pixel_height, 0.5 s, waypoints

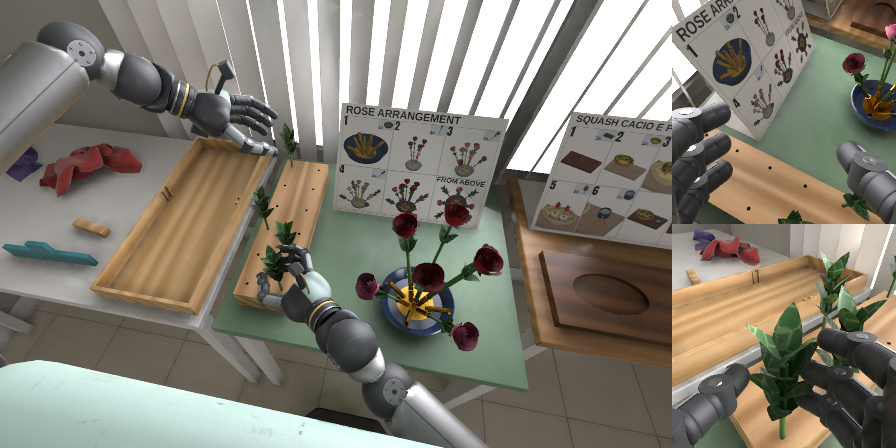R -117 562 310, -61 31 73, 75 -8 66, 34, tips 0 -33 145, 23 31 146, 0 19 146, -23 14 147. L -138 406 526, 79 59 17, 22 -1 -98, 74, tips 0 47 145, 23 -45 147, 0 -45 147, -23 -45 146. Base. Camera 739, 0 80 60, 100 0 0

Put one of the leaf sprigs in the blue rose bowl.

R272252232500500500485t500508498i500495499m500495499r500496499 L266134333500500500499t500500500i500500500m500500500r500499500 B500500500
